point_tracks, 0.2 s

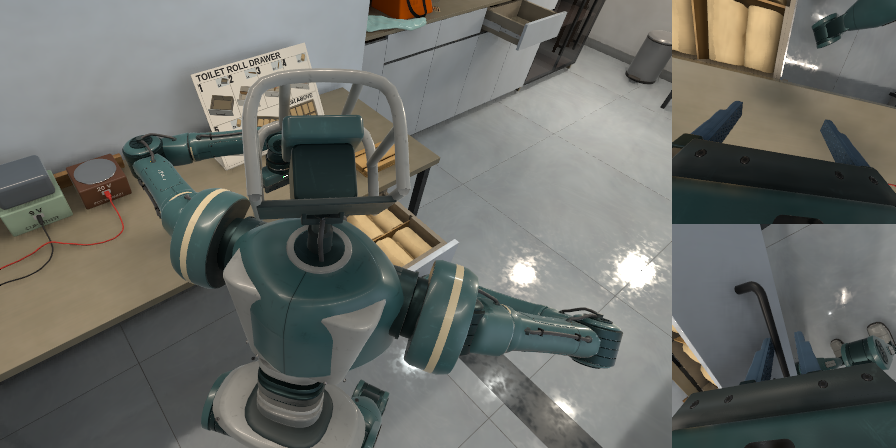R 218 214 1237, -39 25 89, 47 88 -4, 30. L -148 -60 1182, -7 69 72, -79 40 -46, 110. Base. Camera 1727, 7 -69 -72
0: (437.5, 294.6, 1.131)
1: (407.9, 291.0, 1.238)
2: (416.4, 306.8, 1.236)
10: (279.1, 165.7, 1.096)
11: (259.2, 209.9, 1.152)
12: (300.1, 191.8, 1.212)
base: (0.000, 0.000, 0.000)

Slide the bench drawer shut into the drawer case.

0: (436.6, 293.6, 1.133)
1: (407.2, 290.1, 1.240)
2: (415.6, 305.8, 1.238)
10: (279.1, 165.8, 1.095)
11: (259.2, 209.9, 1.152)
12: (300.1, 191.8, 1.212)
